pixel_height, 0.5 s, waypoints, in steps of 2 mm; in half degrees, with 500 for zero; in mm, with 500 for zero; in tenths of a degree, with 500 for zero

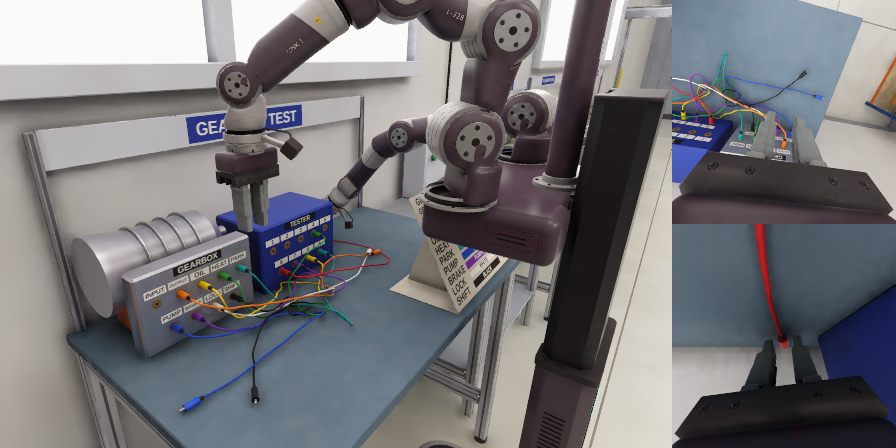R -106 546 1329, -66 74 11, -17 -1 -99, 25. L -145 255 673, 0 100 0, -61 0 -79, 25. Base. Camera 1431, 0 36 93, 100 0 0

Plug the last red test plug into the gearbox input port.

R305232440500500500475 L252220588500500500500 B500499500
